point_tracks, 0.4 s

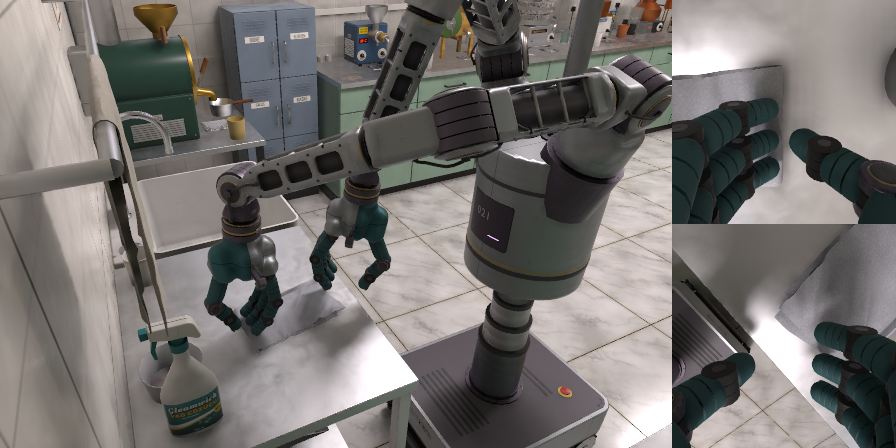R 29 135 1245, -12 85 51, -97 -20 10, 62, tips 0 -47 232, 37 44 234, 0 44 235, -37 43 235. L -221 225 1148, -8 88 48, -87 18 -46, 10, tips 0 21 232, 37 -18 234, 0 -18 235, -37 -17 235. Camera 1695, 0 -86 -52
0: (352.7, 236.4, 1.185)
1: (361.6, 278.6, 1.241)
2: (330.7, 271.9, 1.249)
3: (0.000, -0.047, 0.232)
4: (0.037, 0.044, 0.234)
5: (0.000, 0.044, 0.235)
6: (-0.037, 0.043, 0.235)
10: (241.6, 275.7, 1.091)
11: (236.3, 318.8, 1.141)
12: (248.4, 315.4, 1.155)
13: (0.000, 0.021, 0.232)
14: (0.037, -0.018, 0.234)
15: (0.000, -0.018, 0.235)
16: (-0.037, -0.017, 0.235)

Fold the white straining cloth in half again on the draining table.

0: (357.7, 239.6, 1.186)
1: (364.6, 279.9, 1.250)
2: (333.7, 277.9, 1.236)
3: (0.000, -0.046, 0.232)
4: (0.037, 0.043, 0.234)
5: (0.000, 0.044, 0.234)
6: (-0.037, 0.043, 0.234)
10: (241.6, 275.7, 1.091)
11: (236.4, 318.8, 1.141)
12: (248.4, 315.5, 1.155)
13: (0.000, 0.020, 0.232)
15: (0.000, -0.017, 0.235)
